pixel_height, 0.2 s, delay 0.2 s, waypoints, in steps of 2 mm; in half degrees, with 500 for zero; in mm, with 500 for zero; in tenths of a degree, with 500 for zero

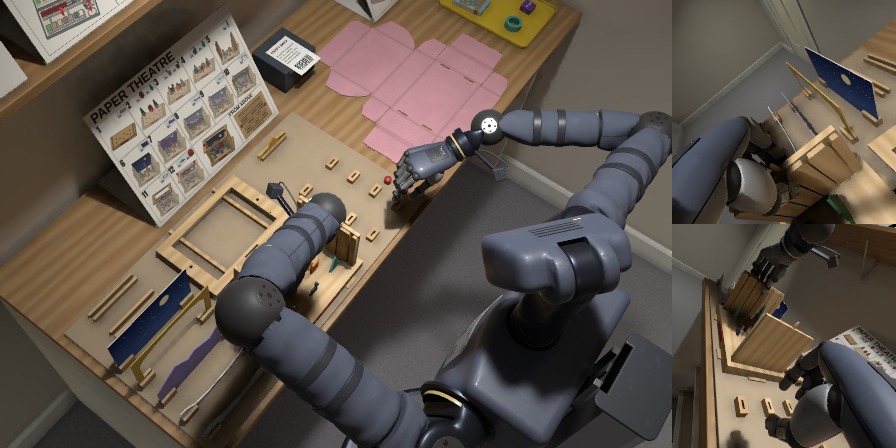R 228 1248 829, -38 91 -17, -83 -42 -37, 17, tips 14 24 124, 15 69 126, 6 43 74, -10 40 66, -21 39 60. L -50 1222 583, -9 100 3, 67 4 74, 9, tips 15 -35 125, 20 -59 125, 5 -58 125, -12 -57 122, -27 -55 109. Base. Camera 2194, 6 85 52, 100 -7 0

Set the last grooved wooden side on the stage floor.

R404195473500500500501t500500500i500500500m500500500r500500500l500500500 L264293485501500497491t500480493i500511496m500508497r500502499l499500500 B500500499
